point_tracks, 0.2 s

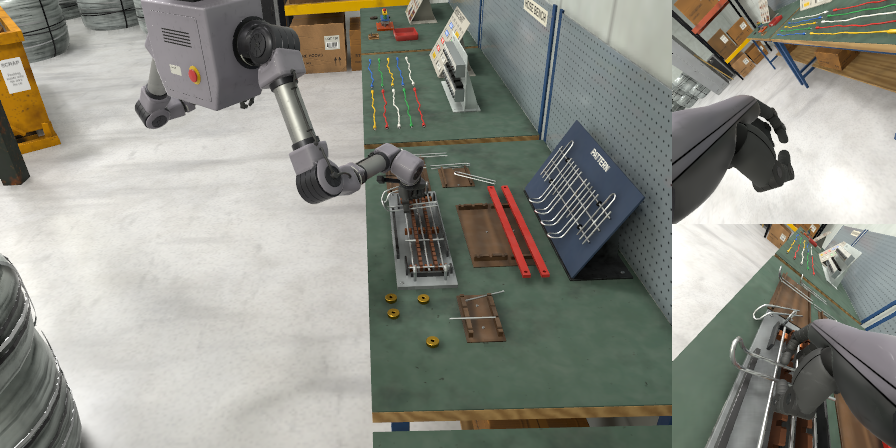R 221 -49 1790, 7 85 53, 20 -53 82, 11, tips 14 27 109, 22 62 109, 5 45 63, -12 43 57, -28 40 51. L -344 -453 2237, 7 85 52, -22 52 -82, 2, tips 15 -34 108, 22 -59 109, 5 -43 74, -11 -40 66, -27 -38 60. Base. Camera 955, -7 -85 -52
0: (405.6, 172.8, 1.727)
1: (405.3, 209.7, 1.777)
2: (406.3, 204.7, 1.803)
3: (0.014, 0.027, 0.109)
4: (0.022, 0.062, 0.109)
5: (0.005, 0.045, 0.063)
6: (-0.012, 0.043, 0.057)
7: (-0.028, 0.040, 0.051)
10: (241.8, 76.4, 2.174)
11: (245.6, 107.6, 2.228)
12: (247.6, 105.7, 2.246)
13: (0.015, -0.034, 0.108)
14: (0.022, -0.059, 0.109)
15: (0.005, -0.043, 0.074)
16: (-0.011, -0.040, 0.066)
17: (-0.027, -0.038, 0.060)
base: (0.000, 0.000, 0.000)

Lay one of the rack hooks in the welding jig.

0: (406.0, 172.6, 1.728)
1: (405.4, 208.6, 1.783)
2: (406.0, 205.3, 1.799)
3: (0.017, 0.038, 0.104)
4: (0.021, 0.052, 0.104)
6: (-0.012, 0.043, 0.056)
7: (-0.027, 0.039, 0.052)
10: (241.8, 76.3, 2.174)
11: (245.6, 107.6, 2.228)
12: (247.6, 105.6, 2.246)
16: (-0.011, -0.041, 0.065)
